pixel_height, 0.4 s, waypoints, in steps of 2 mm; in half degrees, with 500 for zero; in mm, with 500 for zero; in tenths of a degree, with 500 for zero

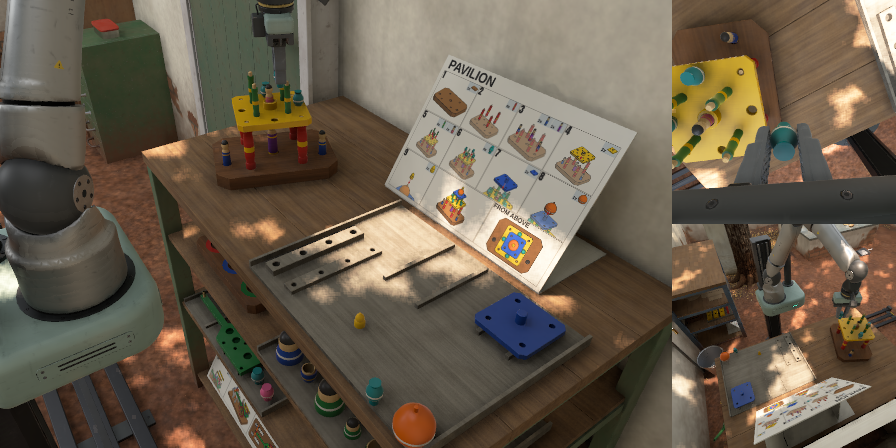R -106 414 1056, 0 100 -1, 19 -1 -98, 23. Base. Camera 1533, 0 59 81, 100 0 0

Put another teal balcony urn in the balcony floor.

R270084539501495500496 B500500500
